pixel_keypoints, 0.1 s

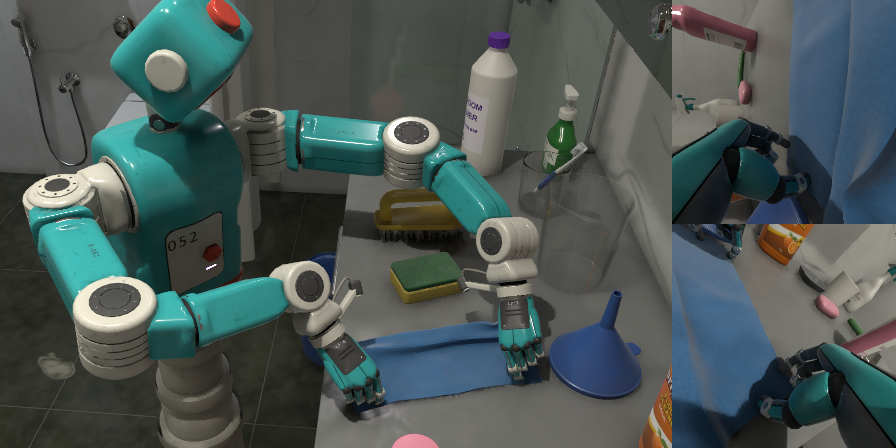R 36 206 822, 15 72 68, 64 45 -62, 18, tips 10 12 82, 10 50 83, 5 29 49, -7 27 42, -14 26 39. L 238 182 858, 35 82 46, 28 -56 78, 18, tips 9 -11 82, 10 -50 83, 4 -29 49, -6 -26 44, -14 -26 40. Camera 654, 1 -82 -58

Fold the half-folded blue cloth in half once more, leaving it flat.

R515660502517733504539764500t500500500i500500500m500500500r500500500l501500500 L658604504681696502680724506t500500500i500500500m500500500r500500500l500500500
